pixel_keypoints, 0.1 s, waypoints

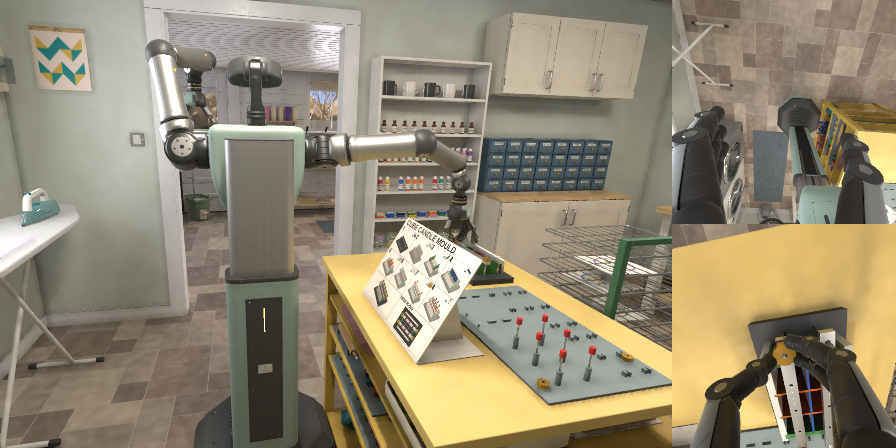R 503 60 1674, 0 97 26, 99 -3 13, 17, tips 0 -17 145, 23 9 145, 0 18 147, -23 77 145. L -596 -415 1718, -3 96 26, 97 -4 24, 126, tips 0 76 145, 23 -74 147, 0 -74 147, -23 -74 147. Base. Camera 1432, 3 -96 -26

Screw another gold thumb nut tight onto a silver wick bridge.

R621478500616520500622520499t500501499i500500500m500499500r500501500 L359311500379355500343354500 B500500500
